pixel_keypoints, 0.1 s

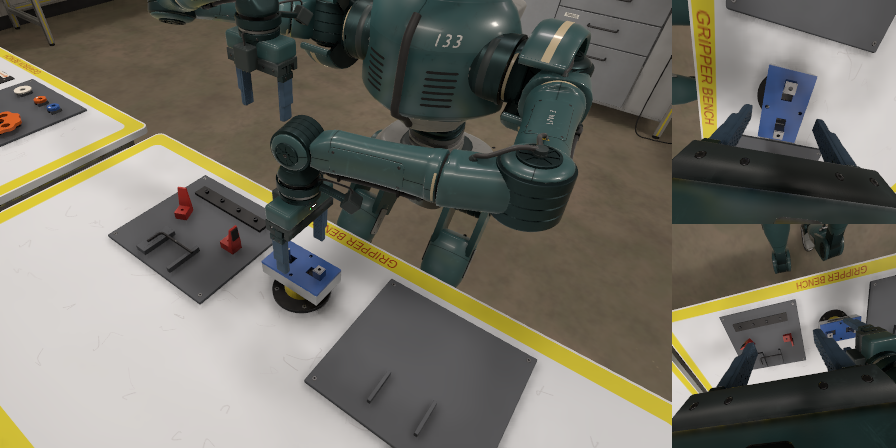R -121 -207 777, -3 73 69, 80 42 -42, 79. L -58 42 757, -3 73 68, -59 53 -60, 85. Base. Camera 1459, 3 -73 -68

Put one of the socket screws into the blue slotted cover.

R420247527413338515440356535 L471440464451555467491501469
